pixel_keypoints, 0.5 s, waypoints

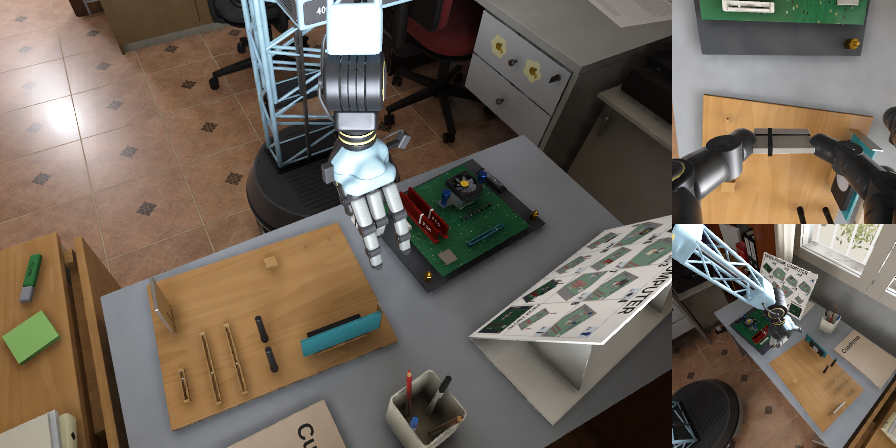R 47 -11 843, 7 69 72, 48 61 -63, 47, tips 0 -37 175, 30 95 176, 0 33 177, -30 99 175. Camera 1552, -1 -61 -79

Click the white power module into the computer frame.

R567381590557443574572464589t500526492i500500500m500463486r500500500
